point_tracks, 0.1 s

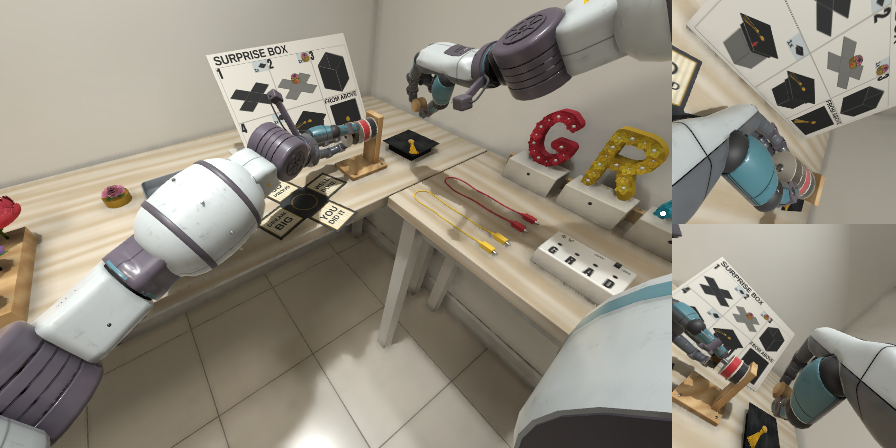R 183 -264 617, -5 23 97, -48 -86 18, 9, tips 23 38 153, 24 79 154, 9 56 78. L 26 -220 704, 83 -39 41, 40 -11 -91, 38, tips 22 -27 153, 30 -86 154, 6 -86 155. Camera 434, 0 -73 -69
0: (442.4, 57.5, 0.500)
1: (423.0, 106.8, 0.614)
2: (415.9, 96.4, 0.620)
3: (0.023, 0.038, 0.153)
4: (0.024, 0.079, 0.154)
5: (0.009, 0.056, 0.078)
10: (303.0, 147.5, 0.655)
11: (350.6, 129.2, 0.677)
12: (340.5, 138.5, 0.730)
13: (0.022, -0.027, 0.153)
14: (0.030, -0.086, 0.154)
15: (0.006, -0.086, 0.155)

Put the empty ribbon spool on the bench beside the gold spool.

0: (442.4, 57.3, 0.500)
1: (421.9, 105.0, 0.615)
2: (417.0, 97.8, 0.619)
3: (0.027, 0.065, 0.143)
4: (0.028, 0.053, 0.145)
10: (299.3, 148.7, 0.651)
11: (346.0, 131.6, 0.680)
12: (338.6, 138.5, 0.719)
13: (0.023, -0.043, 0.150)
14: (0.030, -0.074, 0.152)
15: (0.006, -0.079, 0.153)
